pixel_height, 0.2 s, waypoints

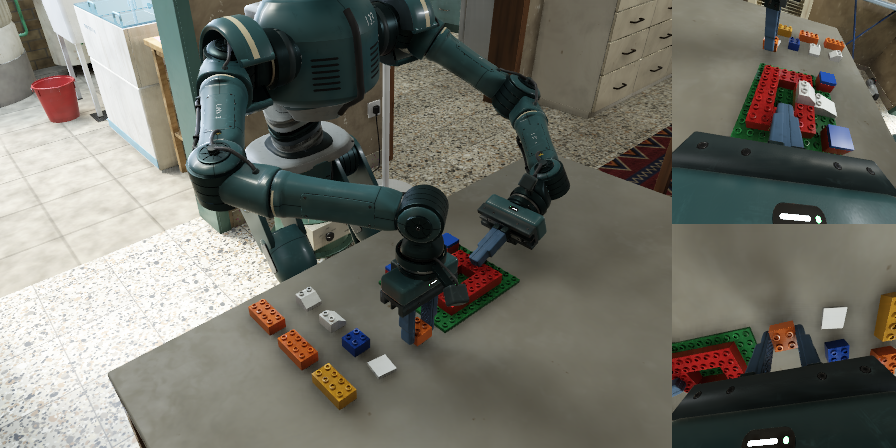R 98 590 582, 1 100 0, -79 1 -62, 31. L 225 586 745, -71 41 -57, -62 1 78, 0. Base. Camera 626, -2 56 83, 100 4 0

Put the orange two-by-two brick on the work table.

R416336018500500501469 L477261031502500499500
